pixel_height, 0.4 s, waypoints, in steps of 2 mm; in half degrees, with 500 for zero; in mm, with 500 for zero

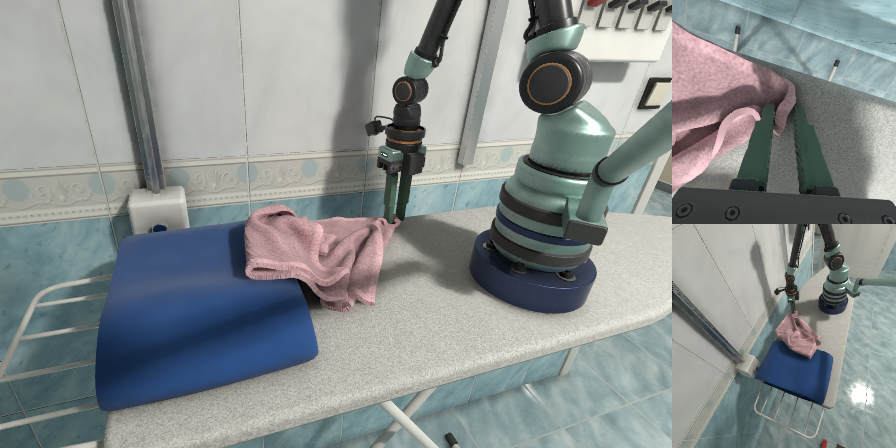R 130 340 681, 1 100 0, 85 0 52, 18. Camera 1244, 2 47 88, 100 -5 0

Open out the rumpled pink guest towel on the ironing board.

R395197471498506498503
